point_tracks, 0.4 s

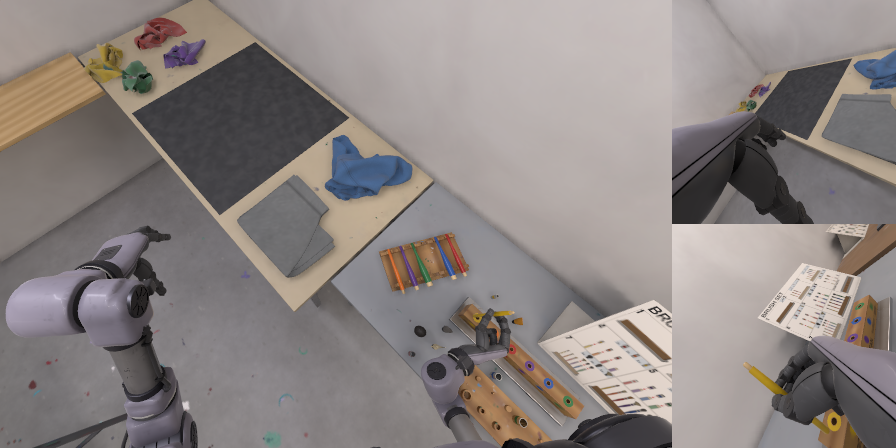R 412 237 710, 35 -85 41, 93 36 -5, 5, tips 16 37 124, 21 57 125, 5 56 125, -11 38 58, -28 40 51. L -368 82 575, 0 38 93, 23 90 -37, 96, tips 15 12 123, 26 -105 124, 5 -106 125, -16 -106 122, -40 -102 103. Base. Head -14 68. Camera 1685, 0 -38 -93
0: (488.0, 363.1, 0.662)
1: (488.9, 312.6, 0.711)
2: (498.1, 316.2, 0.710)
3: (0.016, 0.037, 0.124)
4: (0.021, 0.057, 0.125)
5: (0.005, 0.056, 0.125)
6: (-0.011, 0.038, 0.058)
7: (-0.028, 0.040, 0.051)
10: (118.0, 244.5, 0.464)
11: (159.9, 289.3, 0.553)
12: (160.0, 236.7, 0.596)
13: (0.015, 0.012, 0.123)
14: (0.026, -0.105, 0.124)
15: (0.005, -0.106, 0.125)
16: (-0.016, -0.106, 0.122)
17: (-0.040, -0.102, 0.103)
base: (0.000, 0.000, 0.000)
head: (-0.236, 1.182)

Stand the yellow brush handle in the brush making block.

0: (494.6, 366.7, 0.675)
1: (489.9, 315.6, 0.720)
2: (497.9, 317.2, 0.718)
3: (0.018, 0.053, 0.118)
4: (0.020, 0.048, 0.121)
5: (0.005, 0.049, 0.121)
6: (-0.012, 0.038, 0.058)
7: (-0.027, 0.040, 0.051)
10: (118.2, 244.6, 0.464)
11: (160.0, 289.3, 0.554)
12: (160.1, 236.7, 0.596)
